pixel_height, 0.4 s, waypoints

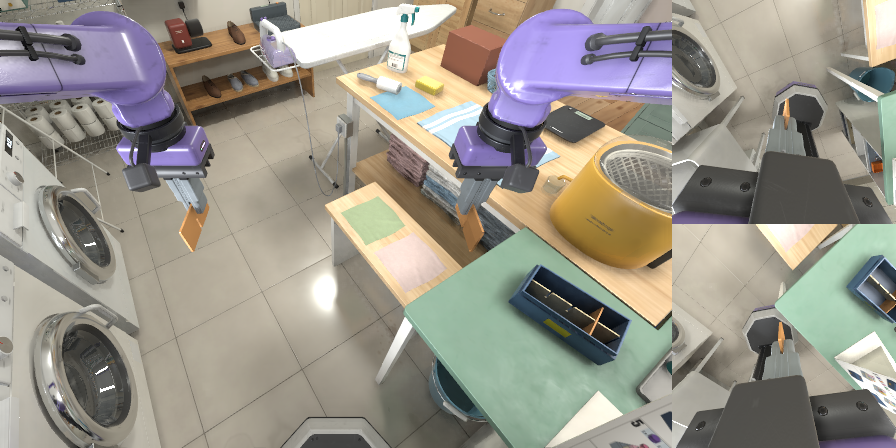R 204 348 313, 0 100 0, 100 0 0, 2. L -219 352 318, 0 100 0, 100 0 0, 2. Base. Head 0 52. Camera 702, 0 79 62, 100 0 0

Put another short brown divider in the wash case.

R467202354500500500498 L195201350500500500498 B535496354 E500500
